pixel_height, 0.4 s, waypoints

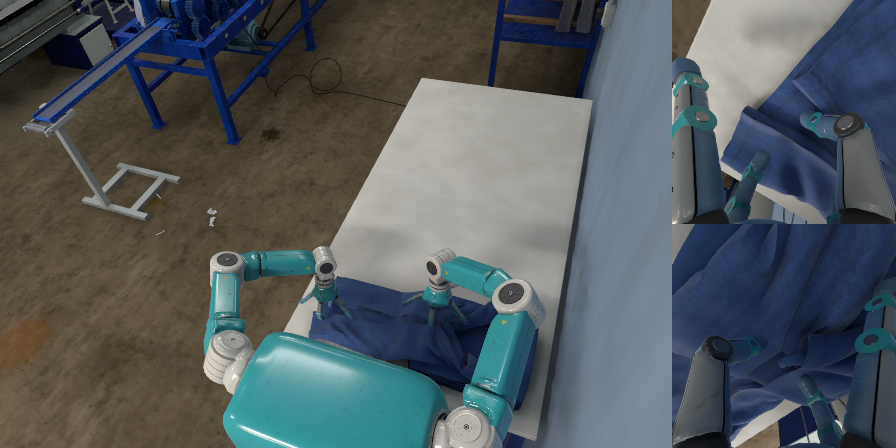R 154 1327 813, -7 98 -16, -39 -17 -90, 45, tips 0 -29 123, 93 0 111, 0 29 123, -95 0 109. L -183 1396 897, -8 98 -19, 39 21 90, 45, tips 0 29 123, 90 0 114, 0 -29 123, -90 0 114. Base. Camera 1425, -8 74 67, 99 11 0

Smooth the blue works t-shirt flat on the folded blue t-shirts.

R434314100500500500499t500500500i503500497m500500500r500500500 L325309031500500500501t500501500i504500497m500499500r495500495 B500500500
